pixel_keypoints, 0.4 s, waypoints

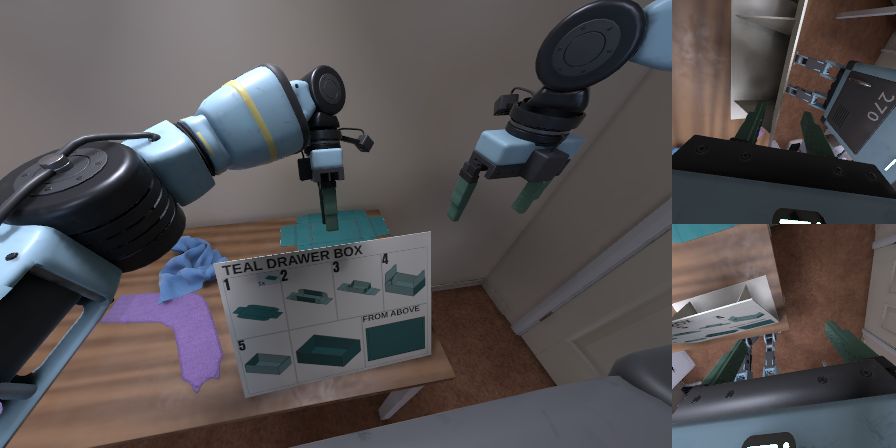R 250 -26 367, 0 73 68, 99 -11 12, 110. L -12 -6 414, 9 97 23, 17 21 -96, 50. Base. Camera 587, 0 -74 -68

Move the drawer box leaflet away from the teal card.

R694366499 L486408510494513512489500510 B500500500
